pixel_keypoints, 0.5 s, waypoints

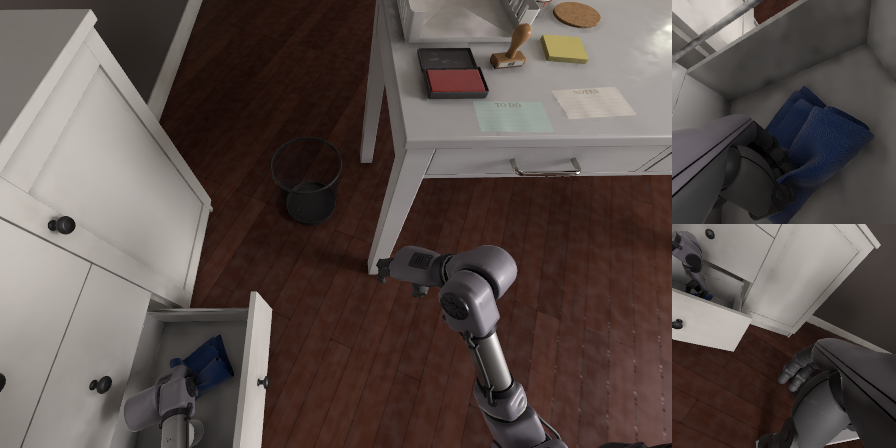R 143 136 672, 0 47 88, -87 -44 24, 60, tips 15 9 125, 24 84 125, 5 84 125, -11 40 66, -27 37 60. L -418 479 868, 12 73 67, 38 59 -71, 6, tips 15 -38 123, 22 -60 125, 5 -59 125, -12 -43 56, -28 -40 51. Base. Head -20 62. Camera 1145, 0 -47 -88

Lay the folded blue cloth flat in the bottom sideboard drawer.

R574561500578601501547577499t500500500i500501500m500501499r500500500l500500500 L335727508357754511357746504t501489497i499508499m500506498r500500500l500500500 B500500500 E499500
